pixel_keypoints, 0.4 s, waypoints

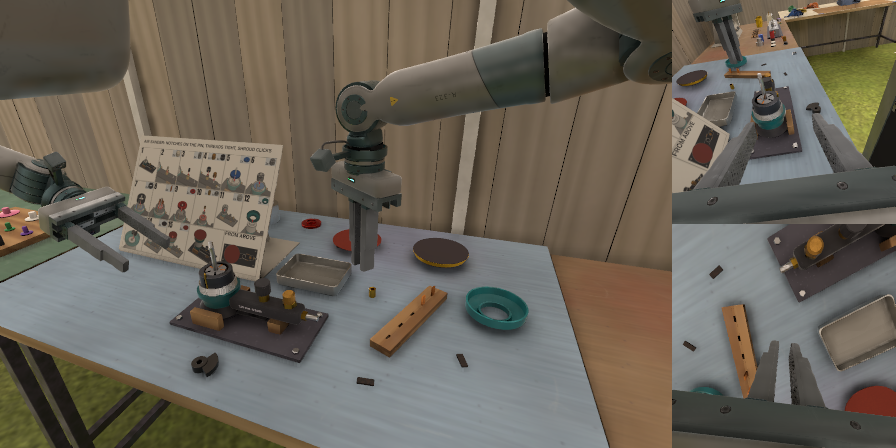R 47 64 626, 1 91 41, -53 -34 77, 15. L -343 48 631, 85 50 -16, -39 39 -84, 78. Base. Camera 431, -2 -91 -42

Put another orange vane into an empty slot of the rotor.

R590490526591585532577575518
